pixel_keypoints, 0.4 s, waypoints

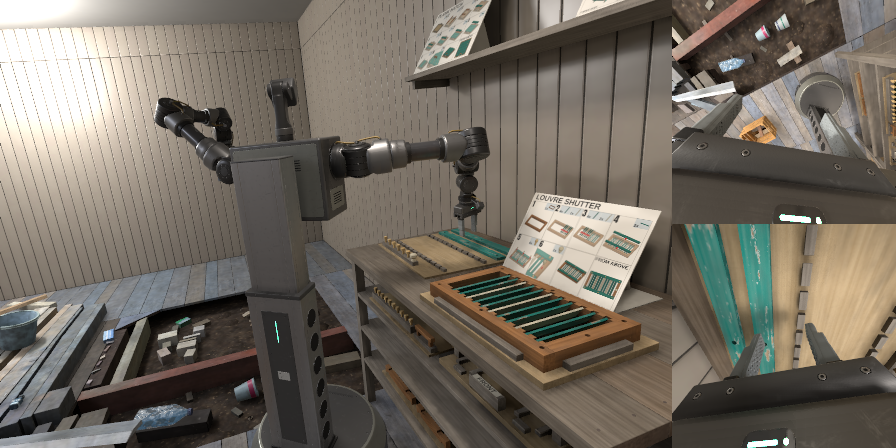R 552 29 1583, 14 93 33, -86 28 -42, 58. L -508 -221 1818, 11 97 24, 92 0 -39, 110. Base. Camera 560, -11 -97 -24

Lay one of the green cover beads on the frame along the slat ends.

R625463565634501553618505562 L390392500 B500500500
